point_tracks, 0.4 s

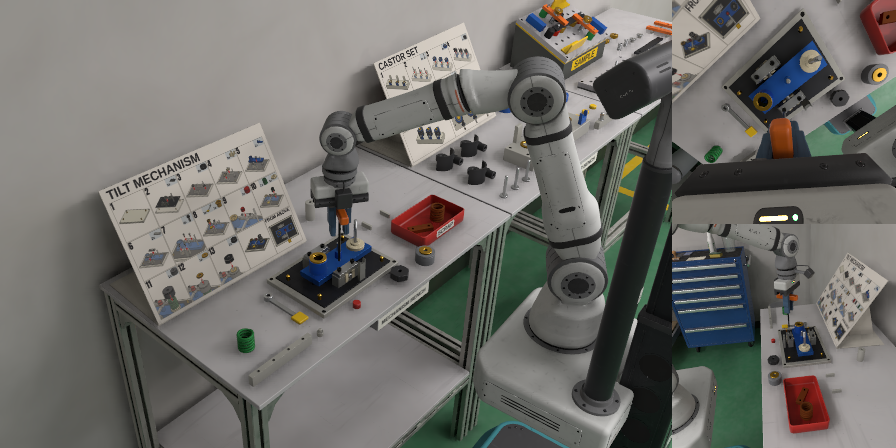R 7 9 1605, -1 82 57, 97 -13 20, 17. Camera 1081, 0 -82 -57
0: (338.6, 178.4, 1.537)
1: (329.5, 228.6, 1.601)
2: (346.8, 226.3, 1.609)

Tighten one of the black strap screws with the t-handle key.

0: (338.6, 181.9, 1.541)
1: (333.4, 231.3, 1.608)
2: (342.9, 230.1, 1.611)
